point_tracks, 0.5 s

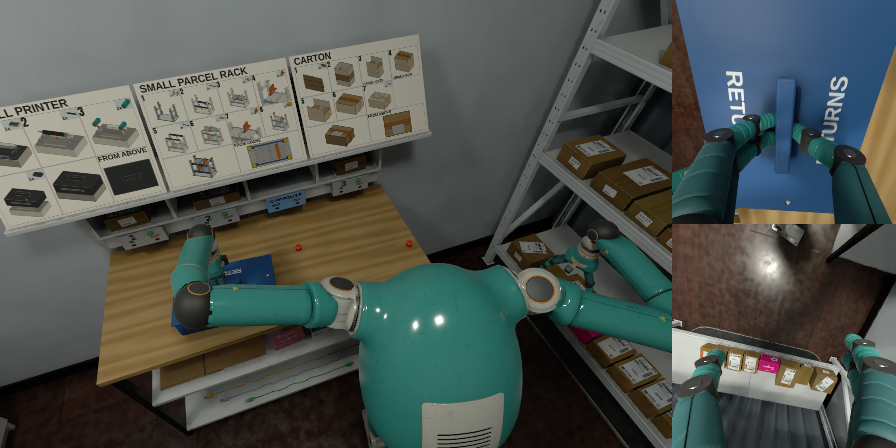R 749 182 1168, 3 67 74, -59 -58 56, 126, tips 0 -75 146, 12 74 147, -12 74 147. L -367 196 1168, 3 69 72, -23 -70 68, 12, tips 0 15 145, 12 -14 146, -12 -14 146. Base. Camera 1084, -3 -67 -74
0: (582.3, 256.6, 1.079)
1: (586.8, 294.2, 1.127)
2: (544.2, 264.2, 1.209)
3: (0.000, -0.075, 0.146)
4: (0.012, 0.074, 0.147)
5: (-0.012, 0.074, 0.147)
10: (212.1, 260.7, 1.081)
11: (222.4, 279.3, 1.178)
12: (222.5, 287.2, 1.157)
13: (0.000, 0.015, 0.145)
14: (0.012, -0.014, 0.146)
15: (-0.012, -0.014, 0.146)
base: (0.000, 0.000, 0.000)

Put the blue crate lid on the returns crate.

0: (582.4, 256.6, 1.079)
1: (586.9, 294.2, 1.127)
2: (544.3, 264.2, 1.209)
10: (212.6, 262.0, 1.084)
11: (222.9, 281.8, 1.178)
12: (223.0, 286.9, 1.165)
13: (0.000, -0.010, 0.132)
14: (0.012, 0.007, 0.136)
15: (-0.012, 0.008, 0.135)
